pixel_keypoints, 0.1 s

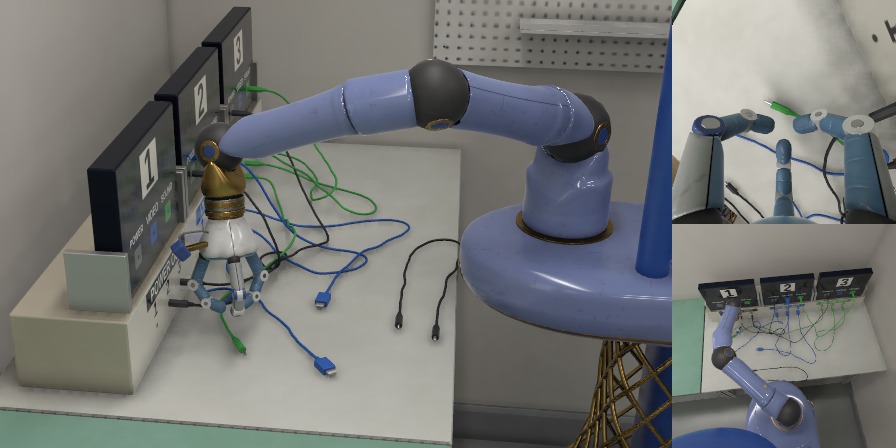R -155 133 1578, 6 97 21, -28 -19 94, 24, tips 0 -20 133, 17 10 133, -17 10 132. Base. Camera 1645, 1 -91 -42

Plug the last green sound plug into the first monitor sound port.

R390525512401645500396638503t500500500i500500500m500500501 B500500500
